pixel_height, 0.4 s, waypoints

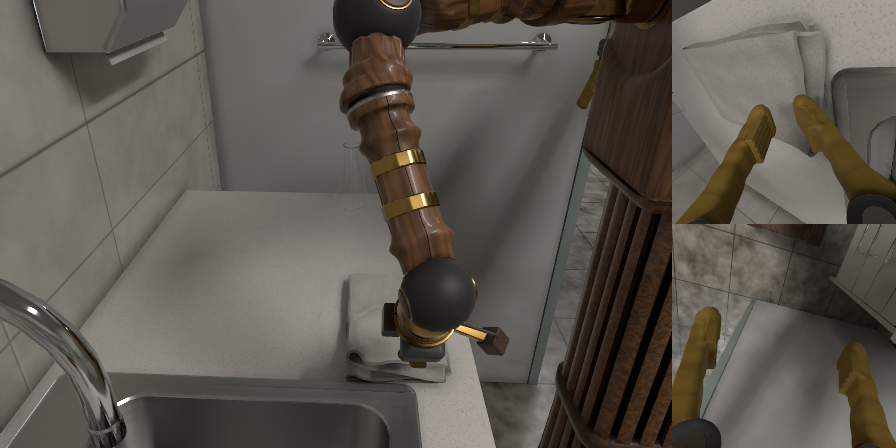R 562 282 1044, 0 100 -1, -100 0 6, 100. L 96 463 532, 0 80 60, -5 60 -80, 18. Camera 538, 0 47 88, 100 1 0

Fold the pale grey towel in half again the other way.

R611101256 L411338078498500500500
